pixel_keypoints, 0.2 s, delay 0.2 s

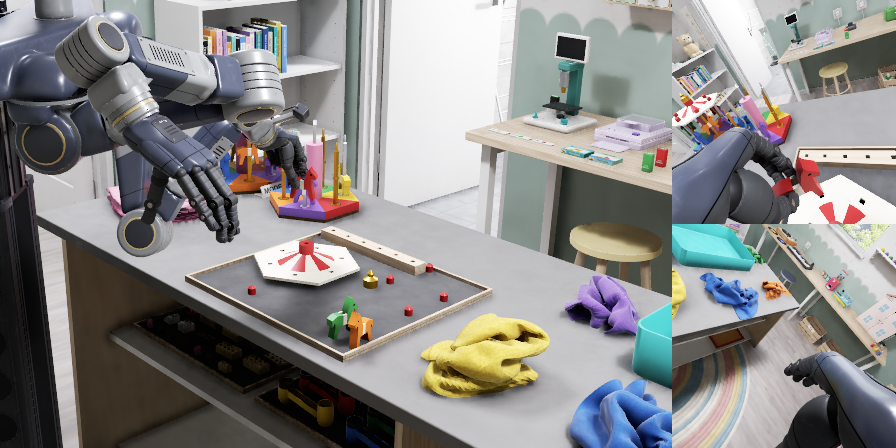R -184 -3 1223, -1 94 35, 93 13 -34, 96, tips 15 -12 123, 21 106 124, 4 106 125, -13 107 122, -28 104 102. L -80 -91 2011, 27 88 40, -24 46 -85, 11, tips 15 -33 124, 24 -59 126, 6 -59 125, -10 -43 56, -22 -42 51. Base. Camera 816, 2 -94 -35

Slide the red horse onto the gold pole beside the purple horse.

R349356500314486500394504500t500500500 L458319534473397540473392535t502483494i498510497m500508496r500501500l501500500 B500500500
